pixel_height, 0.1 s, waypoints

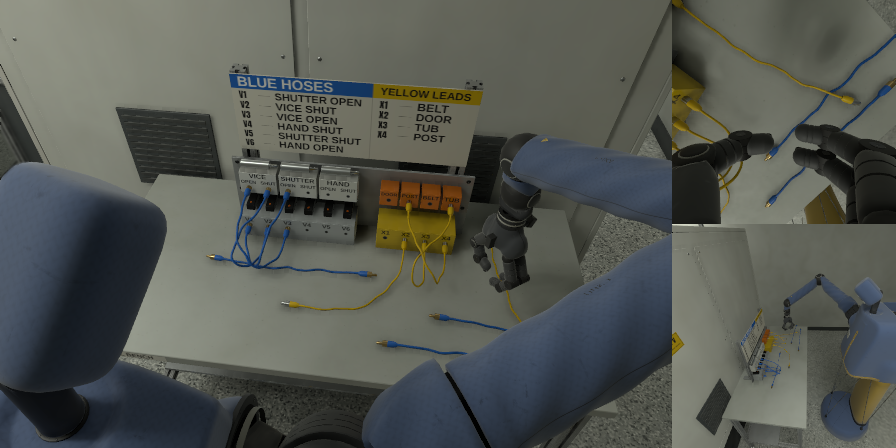R 369 934 769, 0 100 0, 47 0 -88, 22, tips 0 -23 159, 15 22 160, -15 22 160. Base. Camera 1073, 0 71 71, 100 0 0

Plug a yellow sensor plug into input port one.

R515304104500422500501t500499500i500500500m500500500 B500500500
